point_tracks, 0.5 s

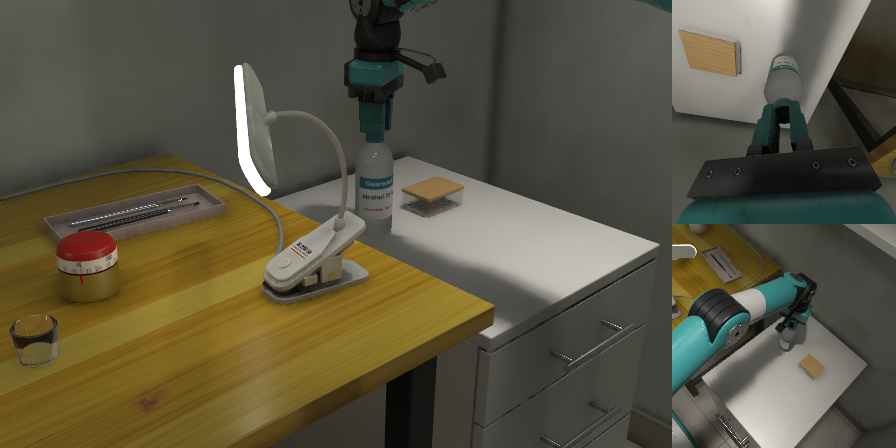R 62 -156 1337, 0 91 41, -42 37 -83, 16. Camera 588, 0 -91 -41
0: (376.4, 45.3, 1.288)
1: (379.1, 119.3, 1.352)
2: (370.2, 125.7, 1.322)

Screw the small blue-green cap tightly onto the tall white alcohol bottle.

0: (376.7, 46.0, 1.287)
1: (379.7, 120.0, 1.351)
2: (370.8, 126.4, 1.321)
